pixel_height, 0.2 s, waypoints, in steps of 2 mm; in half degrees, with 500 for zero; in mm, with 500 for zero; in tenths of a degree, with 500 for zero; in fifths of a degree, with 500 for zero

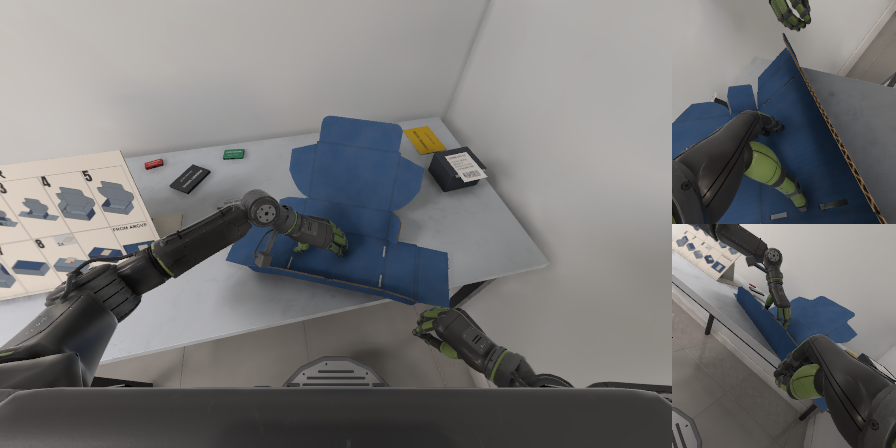R 178 577 124, -37 89 25, -47 -41 78, 0, tips 15 44 124, 22 51 126, 4 50 125, -13 51 122, -27 53 109. L -42 605 334, 5 99 14, -100 4 8, 96, tips 15 16 120, 21 -100 125, 4 -106 125, -13 -107 122, -28 -104 102. Base. Head 0 55. Camera 1419, 0 82 57, 100 0 0

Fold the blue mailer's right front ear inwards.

R405328418503499498500t506536478i497478488m501491495 L318253402500500504494t500500500i502510502m500500500r500500500l500500500 B500500500
